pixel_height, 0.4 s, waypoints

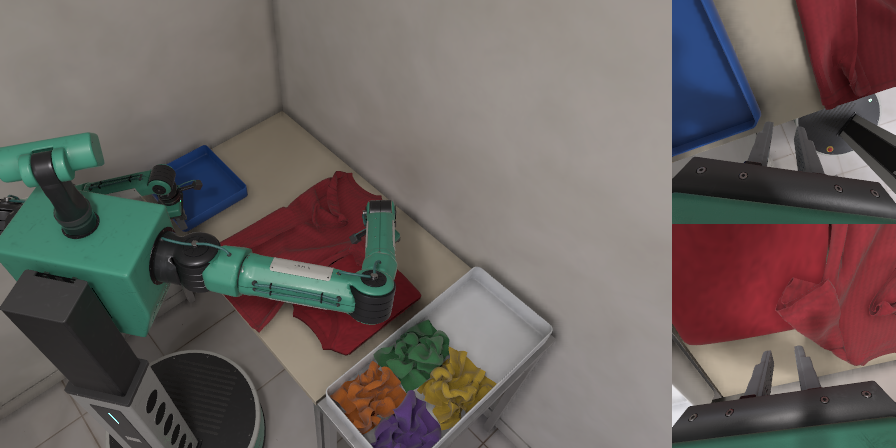R 144 1401 1015, 10 97 20, -65 -9 75, 28. L -505 1431 1125, 9 100 1, 17 0 -99, 28. Base. Camera 1543, 0 79 61, 100 0 0

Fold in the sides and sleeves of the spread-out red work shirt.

R374236127497501499504 L189229100499491503500
